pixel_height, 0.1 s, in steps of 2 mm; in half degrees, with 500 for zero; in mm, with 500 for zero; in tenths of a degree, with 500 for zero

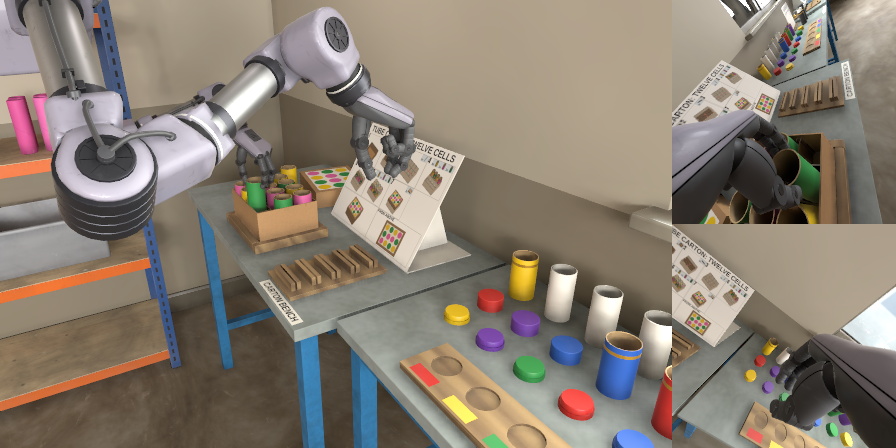R 61 241 759, 0 100 1, 89 -1 45, 21, tips 15 29 124, 22 65 125, 5 65 125, -11 40 66, -27 37 60. L -233 430 1287, -4 100 3, -89 -5 45, 44, tips 14 -17 124, 23 -76 126, 5 -76 125, -12 -43 56, -28 -40 50. Base. Camera 1374, -2 40 92, 100 4 0

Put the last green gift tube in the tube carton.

R380168567500500500499t500500500i500500499m500500500r500500500l500501499 L255191456495500497485t501488498i499506499m500505499r500500500l500500500 B500500500
